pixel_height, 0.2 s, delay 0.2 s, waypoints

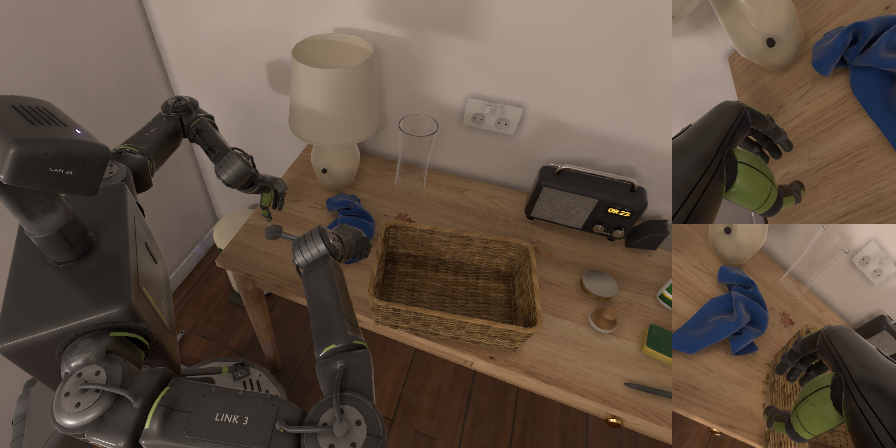R -3 696 534, 5 100 8, 43 -10 90, 34, tips 15 22 124, 21 71 125, 4 71 125, -13 72 121, -28 74 109. L -184 753 747, -3 100 -8, -39 -8 -92, 32, tips 15 -23 124, 21 -71 126, 4 -70 125, -13 -71 122, -28 -73 109. Camera 863, -2 73 68, 100 3 0

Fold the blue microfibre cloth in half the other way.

R344273181498503502501t500500500i500500500m500501500r500500500l500500500 L281217102497501501500t500499500i500500500m500500501r500501500l500500500
